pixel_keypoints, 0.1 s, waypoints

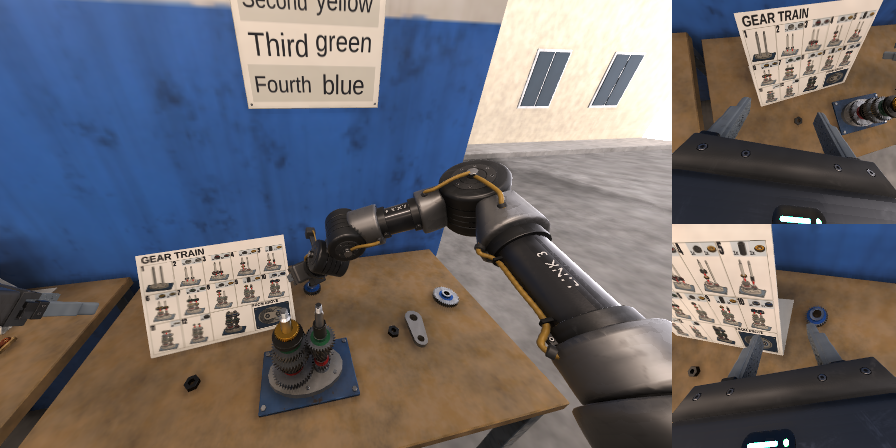R -103 146 667, -42 34 84, 80 -29 52, 61. L -493 146 411, 15 35 93, 97 11 -19, 88. Base. Head -11 30. Camera 1448, 0 -87 -50

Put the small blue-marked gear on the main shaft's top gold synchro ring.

R483560633459578617480563611 L131615501255626500212609501 B501500500 E500501
